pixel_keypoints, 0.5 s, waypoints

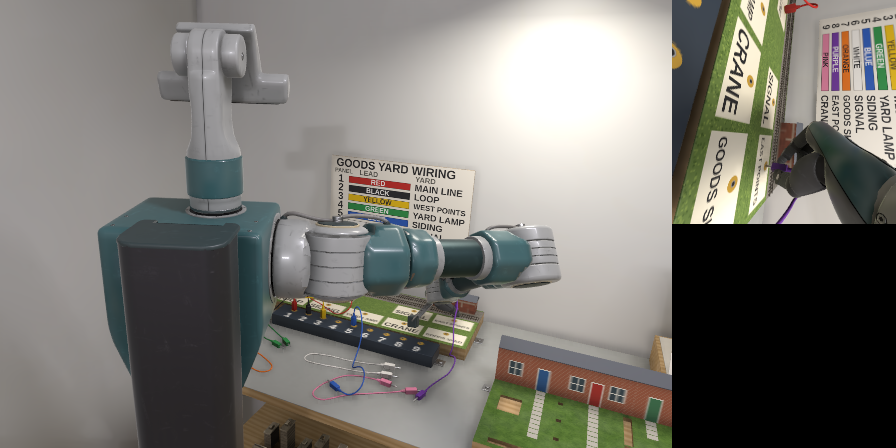R 304 226 1348, 63 57 53, -40 -35 85, 1, tips 14 35 124, 16 57 126, 7 45 63, -10 44 56, -22 42 51. Camera 675, 2 -95 -30

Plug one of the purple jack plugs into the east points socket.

R591595500616631502613628497t502517494i503483494m500500500r500499500l500500500
